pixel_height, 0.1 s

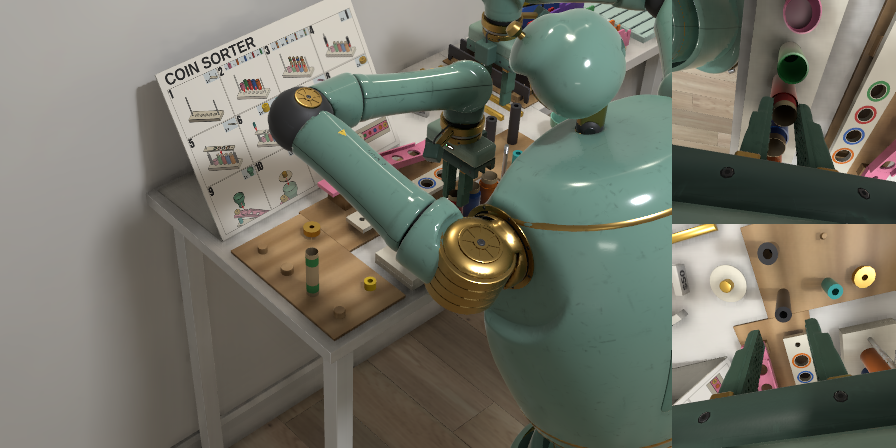R 276 1100 1669, 0 100 0, 64 0 -77, 40. L 191 1143 1432, -1 100 0, -65 0 76, 21. Base. Camera 1241, 0 64 76, 100 0 0

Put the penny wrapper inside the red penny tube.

R494091140 L455193097500500500513 B500500500
